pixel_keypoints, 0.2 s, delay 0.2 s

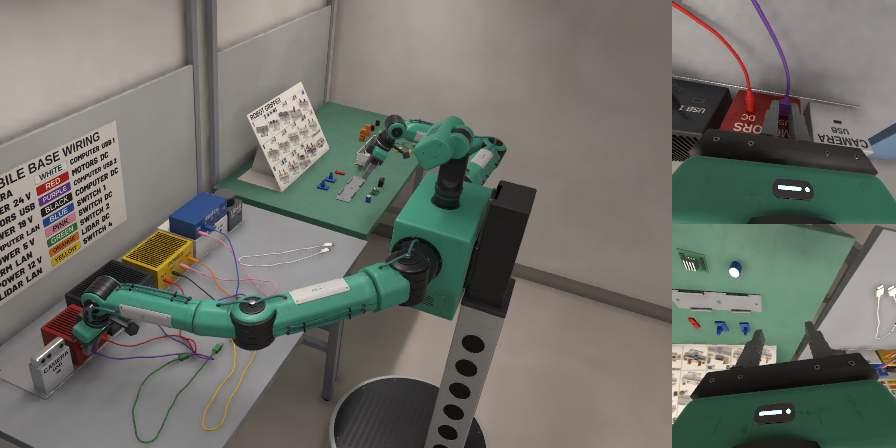R 110 -195 2216, -49 72 49, -7 53 -85, 60. L -626 314 1509, -38 71 59, -39 46 -80, 15. Base. Camera 1178, 9 -84 -53

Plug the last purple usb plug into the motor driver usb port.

R545383500 L262638500248690496263672504 B500500500
